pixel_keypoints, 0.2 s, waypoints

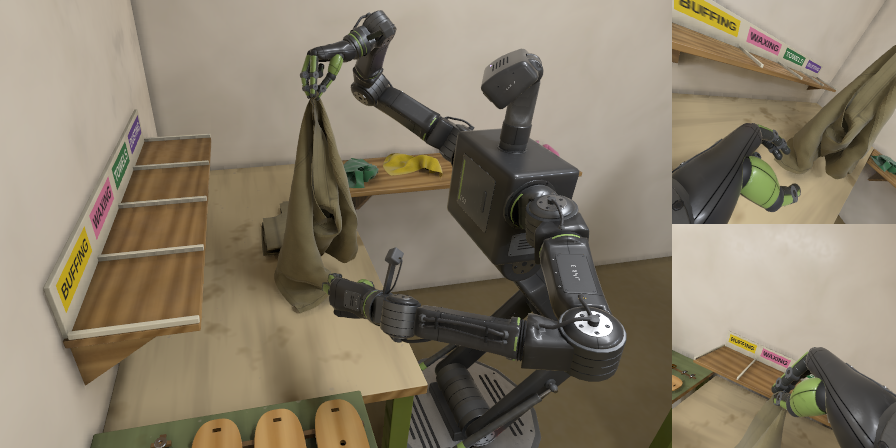R -50 -300 1076, -33 94 9, -88 -27 -38, 0, tips 14 38 126, 24 49 125, 7 52 128, -10 43 56, -22 42 51. L 34 127 1030, 12 -5 99, 99 8 -12, 43, tips 15 -18 125, 24 -76 126, 6 -76 125, -10 -40 66, -22 -39 60. Base. Camera 844, 1 -85 -52

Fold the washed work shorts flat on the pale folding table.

R495226500483306501472299498t506543476i493481490m496476485r500500500l500500500 L510602500531587499499583500t500500500i500500500m500500500r500500500l500499500
